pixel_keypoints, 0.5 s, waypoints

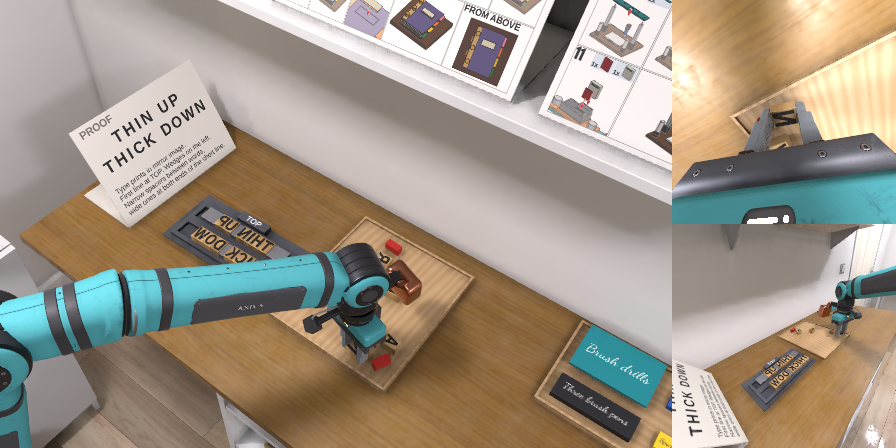R 35 232 1260, -1 67 74, -61 -59 53, 33. Base. Camera 1137, 1 -67 -75

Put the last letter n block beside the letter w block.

R486575508492647508481619507
